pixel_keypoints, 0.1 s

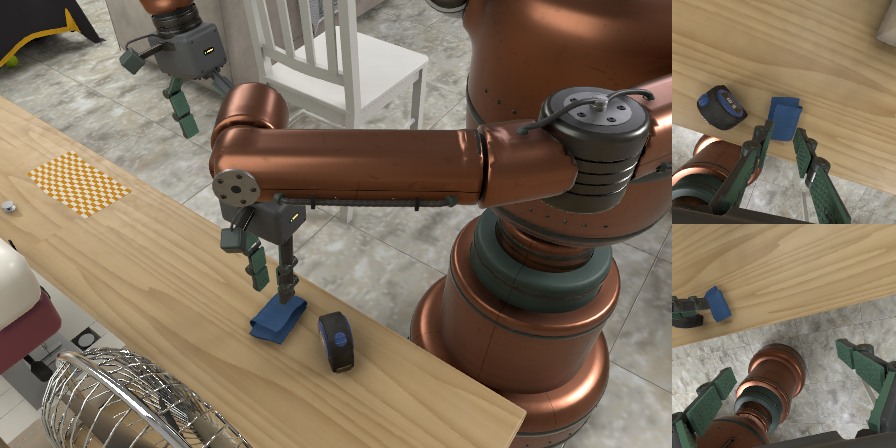R -180 -129 905, 20 79 58, -77 -24 60, 138. L -89 82 810, 1 71 70, -84 -37 39, 33. Camera 1466, -1 -71 -71

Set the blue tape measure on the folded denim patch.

R359270500 L435486476416565482471594475
